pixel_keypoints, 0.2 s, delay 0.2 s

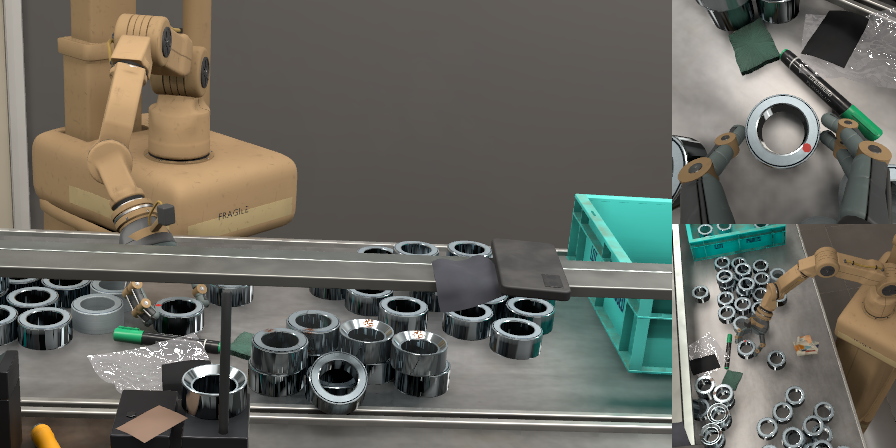R -215 110 1452, 43 87 -24, -73 19 -65, 69, tips 0 -43 122, 10 40 123, -10 41 123. Camera 634, 6 -94 -34

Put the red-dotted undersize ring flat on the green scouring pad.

R305504500359612495319629505t500534493i500470495m500470495
